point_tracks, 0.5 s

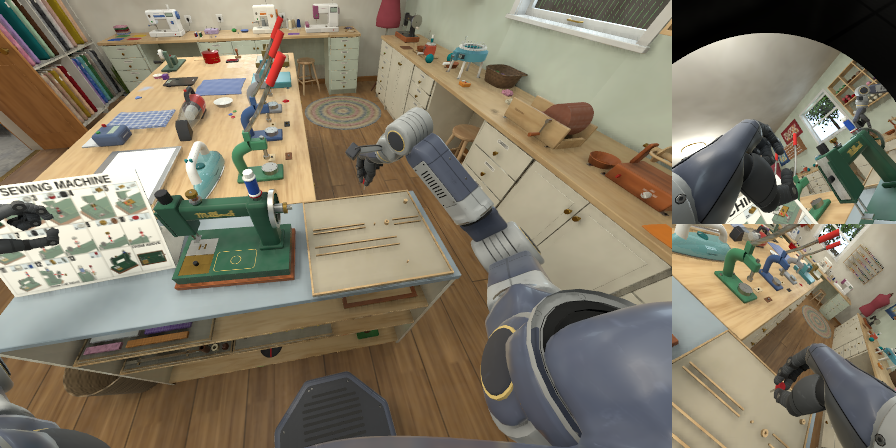R 87 -128 654, 0 62 78, -33 -74 58, 3, tips 15 39 124, 24 56 125, 6 56 125, -10 43 56, -22 42 51. L -570 -3 461, 68 -20 70, -29 81 51, 12, tips 17 -28 106, 17 -66 108, 6 -43 74, -10 -40 66, -21 -39 59. Base. Head -11 50. Camera 624, 0 -64 -77
0: (369.7, 142.1, 0.559)
1: (366.3, 181.7, 0.647)
2: (363.1, 176.9, 0.660)
3: (0.015, 0.039, 0.124)
4: (0.024, 0.056, 0.125)
5: (0.006, 0.056, 0.125)
6: (-0.010, 0.043, 0.056)
7: (-0.022, 0.042, 0.051)
10: (-53.0, 235.8, 0.376)
11: (60.5, 227.9, 0.469)
12: (55.2, 215.3, 0.452)
13: (0.017, -0.028, 0.106)
14: (0.017, -0.066, 0.108)
15: (0.006, -0.043, 0.074)
16: (-0.010, -0.040, 0.066)
17: (-0.021, -0.039, 0.059)
base: (0.000, 0.000, 0.000)
head: (-0.200, 0.869)

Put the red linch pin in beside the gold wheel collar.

0: (332.7, 140.3, 0.495)
1: (334.4, 183.8, 0.585)
2: (332.0, 178.9, 0.596)
3: (0.017, 0.054, 0.119)
4: (0.022, 0.047, 0.121)
5: (0.006, 0.049, 0.122)
10: (-53.1, 235.9, 0.376)
11: (60.4, 227.9, 0.469)
12: (55.2, 215.4, 0.453)
15: (0.006, -0.044, 0.073)
